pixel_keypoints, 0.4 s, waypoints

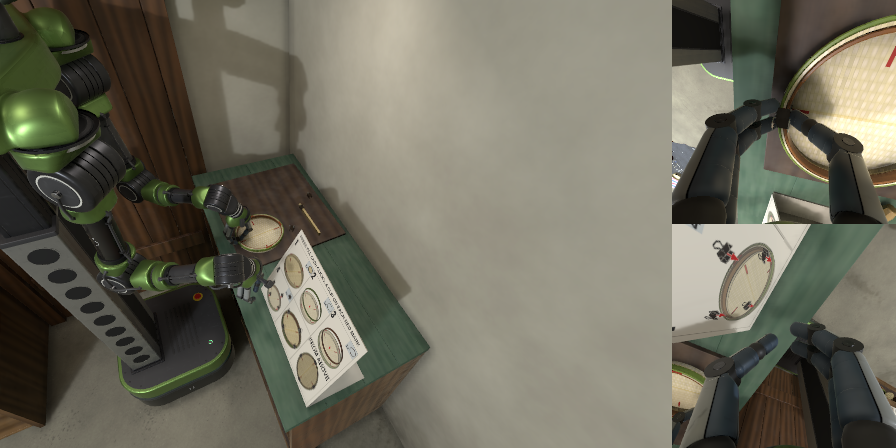R -268 221 1035, -10 67 73, -41 64 -65, 13, tips 0 -15 145, 12 15 147, -12 15 147. L -381 57 1247, -21 71 67, 81 -26 53, 9, tips 0 13 144, 12 -13 146, -12 -14 146. Base. Camera 1035, 10 -67 -74

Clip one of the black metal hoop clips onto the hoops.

R414569501421593504414608498t500499501i500500499m500500500 L402485496403518494399520499t500478490i500522490m500522490 B500500500
